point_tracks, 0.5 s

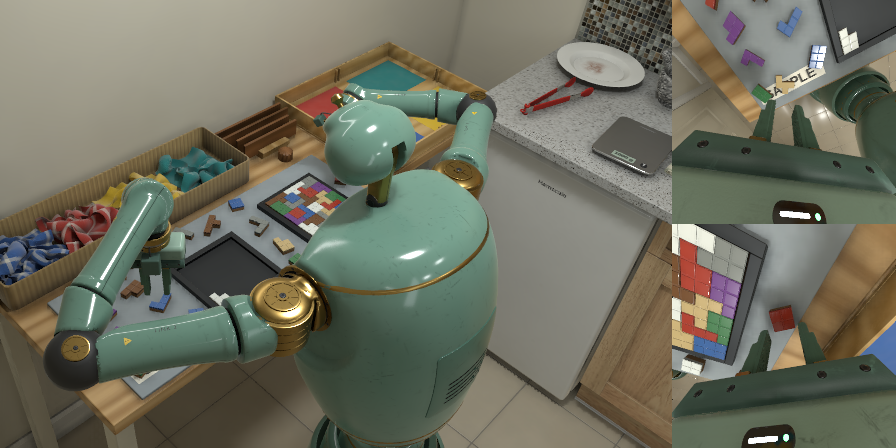R 28 -139 1912, -9 74 67, 8 -66 74, 39. L -333 118 1374, -8 74 66, 99 0 12, 24. Base. Camera 1215, 9 -74 -67
0: (350.4, 131.5, 1.832)
1: (344.9, 176.5, 1.890)
2: (346.4, 162.7, 1.934)
10: (150.8, 239.4, 1.294)
11: (168.4, 286.2, 1.376)
12: (144.0, 286.5, 1.371)
base: (0.000, 0.000, 0.000)

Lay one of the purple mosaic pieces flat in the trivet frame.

0: (350.4, 131.5, 1.832)
1: (344.9, 176.6, 1.890)
2: (346.4, 162.7, 1.934)
10: (144.2, 248.0, 1.313)
11: (160.6, 296.8, 1.389)
12: (139.1, 290.6, 1.396)
